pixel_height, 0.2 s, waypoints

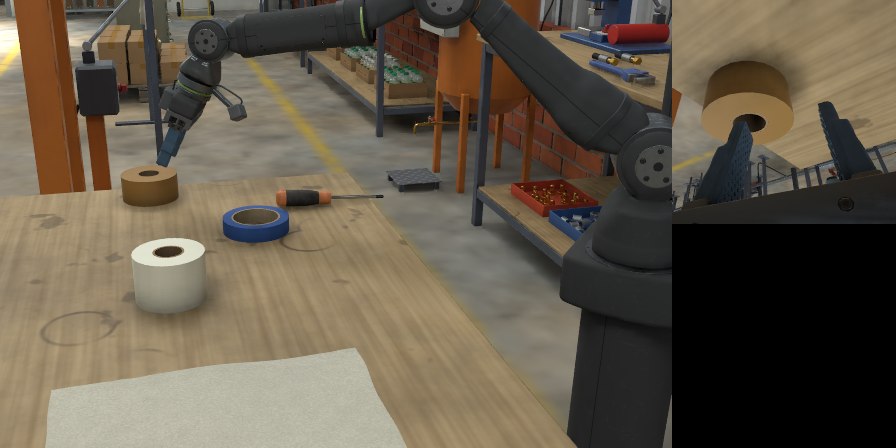R -302 415 1423, -42 91 2, -5 0 -100, 56. Camera 515, 0 36 93, 100 0 0

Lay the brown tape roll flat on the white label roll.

R155160083500501501500
